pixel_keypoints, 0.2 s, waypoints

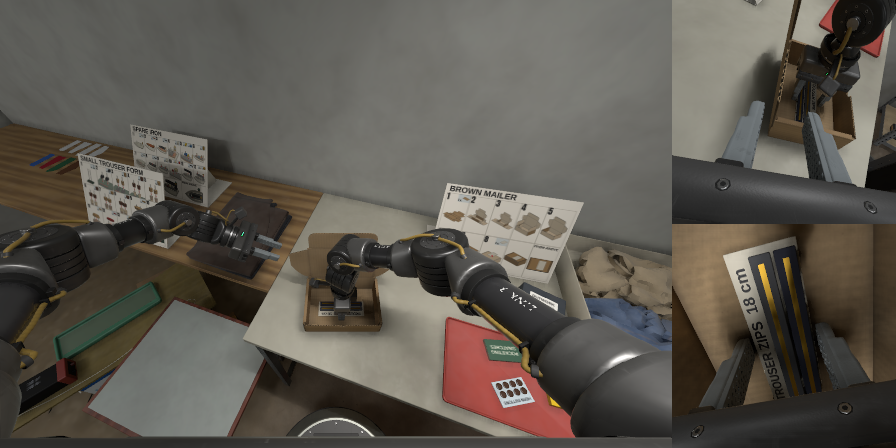R 17 276 833, 0 67 75, 0 -75 67, 56. L -178 81 750, 87 35 35, 1 69 -72, 35. Base. Head 0 48. Camera 1619, 0 -67 -74

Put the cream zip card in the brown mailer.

R505598500504642496504605504 L399519500
